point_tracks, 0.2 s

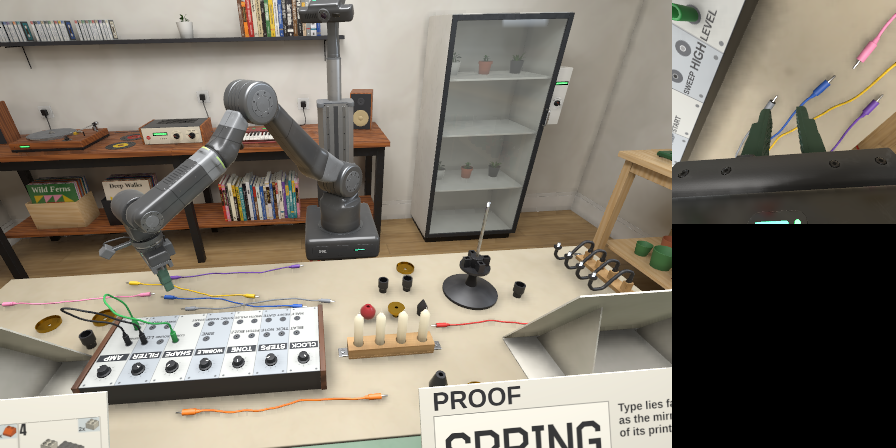R -443 153 908, 7 85 53, -66 -36 66, 26. Base. Camera 668, -2 -87 -49
0: (149.2, 244.4, 0.845)
1: (168.5, 286.0, 0.893)
2: (162.4, 277.7, 0.923)
base: (0.000, 0.000, 0.000)

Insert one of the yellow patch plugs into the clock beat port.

0: (149.3, 244.4, 0.845)
1: (168.6, 285.9, 0.893)
2: (162.5, 277.6, 0.923)
base: (-0.004, 0.054, 0.000)
